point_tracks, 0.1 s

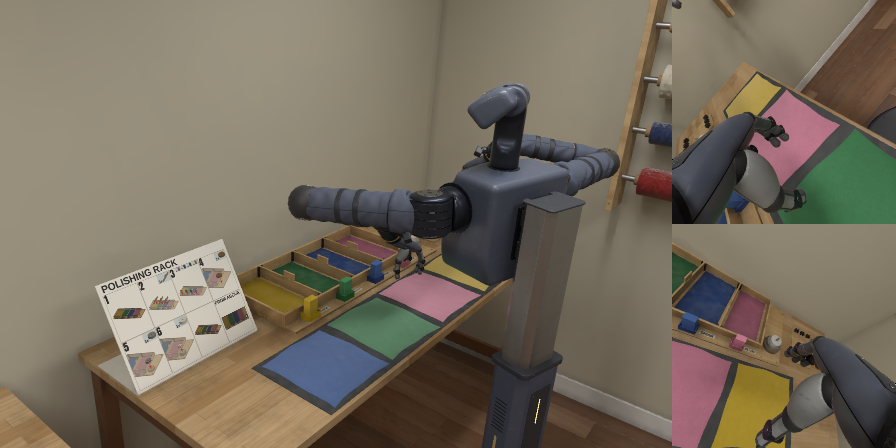R 460 -114 2051, -3 93 38, -58 -33 75, 96, tips 15 -12 123, 21 106 124, 4 106 125, -13 107 122, -28 104 102. L 228 153 1902, -3 93 37, -85 17 -50, 67, tips 15 -6 124, 24 -88 126, 6 -87 125, -10 -40 66, -21 -39 59. Base. Camera 1009, 4 -93 -38
0: (474.1, 155.5, 2.006)
1: (482.7, 194.4, 2.007)
2: (457.4, 184.7, 2.094)
3: (0.015, -0.012, 0.123)
4: (0.021, 0.106, 0.124)
5: (0.004, 0.106, 0.125)
6: (-0.013, 0.107, 0.122)
7: (-0.028, 0.104, 0.102)
10: (410.0, 236.5, 1.857)
11: (396.1, 274.3, 1.880)
12: (417.6, 268.5, 1.923)
13: (0.015, -0.006, 0.124)
14: (0.024, -0.088, 0.126)
15: (0.006, -0.087, 0.125)
16: (-0.010, -0.040, 0.066)
17: (-0.021, -0.039, 0.059)
base: (0.000, 0.000, 0.000)

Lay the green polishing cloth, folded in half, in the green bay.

0: (474.3, 155.5, 2.006)
1: (482.8, 194.4, 2.008)
2: (457.5, 184.7, 2.095)
10: (410.1, 236.5, 1.857)
11: (396.1, 274.2, 1.880)
12: (417.8, 268.5, 1.924)
13: (0.015, -0.005, 0.124)
base: (-0.030, -0.001, 0.102)
